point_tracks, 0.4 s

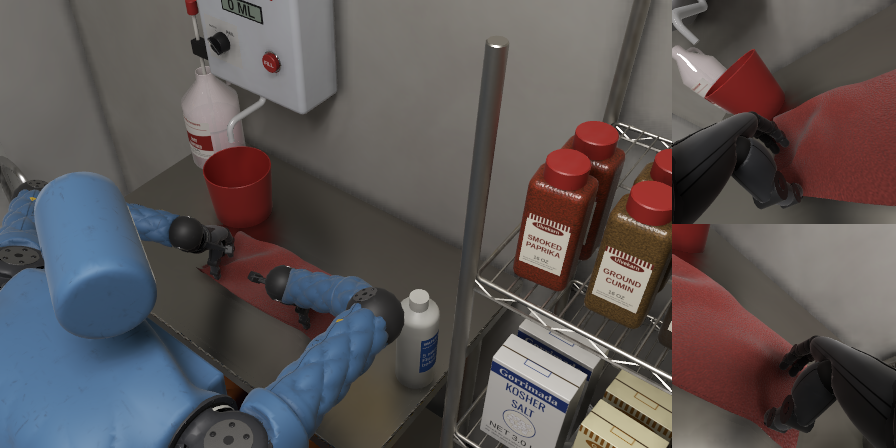R -39 194 1546, 4 74 68, 63 -54 55, 60, tips 17 8 123, 27 85 125, 6 85 124, -16 85 121. L -269 91 1664, 4 73 68, -18 68 -71, 56, tips 17 -10 123, 27 -83 125, 6 -83 125, -16 -83 121. Camera 2116, -4 -73 -68
0: (313.9, 273.7, 1.465)
1: (305.2, 322.7, 1.524)
2: (328.9, 300.2, 1.569)
3: (0.017, 0.008, 0.123)
4: (0.027, 0.085, 0.125)
5: (0.006, 0.085, 0.124)
6: (-0.016, 0.085, 0.121)
10: (212.7, 224.5, 1.582)
11: (216.1, 273.3, 1.637)
12: (225.4, 250.3, 1.691)
13: (0.017, -0.010, 0.123)
14: (0.027, -0.083, 0.125)
15: (0.006, -0.083, 0.125)
16: (-0.016, -0.083, 0.121)

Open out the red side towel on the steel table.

0: (314.2, 277.9, 1.473)
1: (305.6, 326.4, 1.532)
2: (329.2, 304.0, 1.576)
5: (0.006, 0.086, 0.124)
10: (213.8, 229.5, 1.592)
11: (217.2, 277.7, 1.647)
12: (226.4, 254.8, 1.701)
13: (0.017, -0.011, 0.123)
14: (0.027, -0.082, 0.125)
